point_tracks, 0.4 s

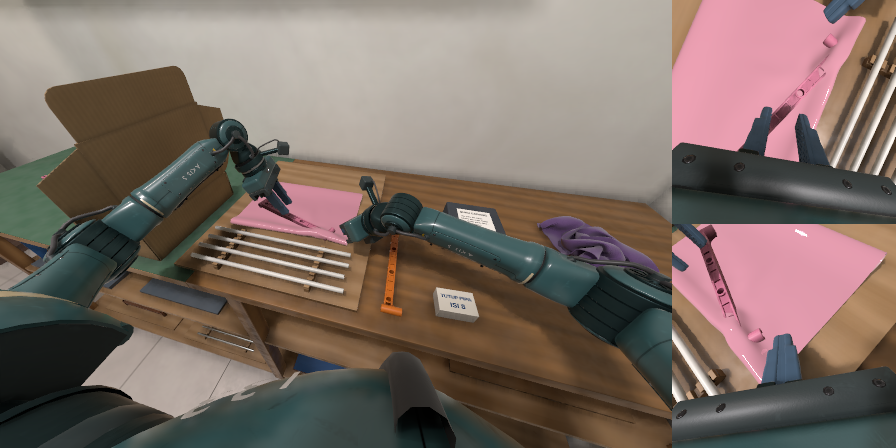R 27 12 593, -44 14 88, 79 -41 46, 0. L -137 -51 603, 43 65 63, -5 71 -70, 30. Base. Head 15 42. Camera 431, 0 -74 -67
0: (371.9, 220.6, 0.487)
1: (342.3, 229.1, 0.589)
2: (348.0, 225.9, 0.598)
10: (255.1, 168.5, 0.528)
11: (282.2, 210.4, 0.586)
12: (286.1, 198.3, 0.621)
base: (0.000, 0.000, 0.000)
head: (0.262, 0.732)

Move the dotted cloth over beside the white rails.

0: (371.5, 222.6, 0.490)
1: (342.2, 231.5, 0.592)
2: (348.1, 228.2, 0.601)
10: (267.8, 163.0, 0.551)
11: (281.6, 209.6, 0.595)
12: (293.6, 200.0, 0.626)
head: (0.262, 0.731)
